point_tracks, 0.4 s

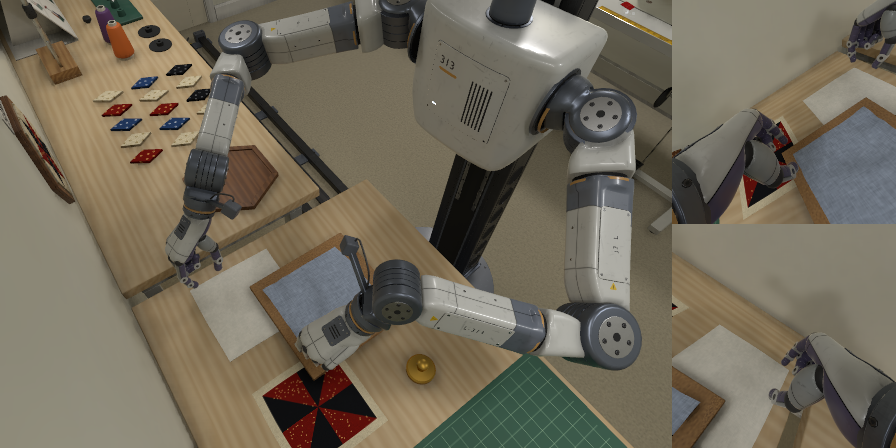R -267 103 916, 19 69 70, -73 57 -37, 26, tips 15 18 125, 15 75 125, 6 44 74, -10 40 66, -21 39 60. L -27 207 794, -8 41 91, 88 -41 26, 19, tips 15 -22 124, 16 -69 125, 6 -43 73, -10 -40 65, -21 -39 59. Base. Camera 859, 0 -58 -81
0: (178.6, 233.8, 0.833)
1: (213.5, 266.6, 0.925)
2: (194.7, 280.4, 0.908)
3: (0.015, 0.018, 0.125)
4: (0.015, 0.075, 0.125)
5: (0.006, 0.044, 0.074)
6: (-0.010, 0.040, 0.066)
7: (-0.021, 0.039, 0.060)
10: (323.5, 326.3, 0.685)
11: (329.4, 334.4, 0.799)
12: (309.8, 345.0, 0.789)
13: (0.015, -0.022, 0.124)
14: (0.016, -0.069, 0.125)
15: (0.006, -0.043, 0.073)
16: (-0.010, -0.040, 0.065)
17: (-0.021, -0.039, 0.059)
base: (0.000, 0.000, 0.000)

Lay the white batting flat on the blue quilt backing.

0: (178.2, 234.6, 0.835)
1: (213.4, 267.1, 0.927)
2: (194.8, 280.9, 0.910)
3: (0.015, 0.018, 0.124)
10: (286.2, 325.3, 0.695)
11: (298.8, 330.2, 0.811)
12: (275.7, 342.6, 0.800)
13: (0.015, -0.018, 0.124)
14: (0.015, -0.075, 0.125)
15: (0.006, -0.043, 0.074)
16: (-0.010, -0.040, 0.066)
17: (-0.021, -0.039, 0.060)
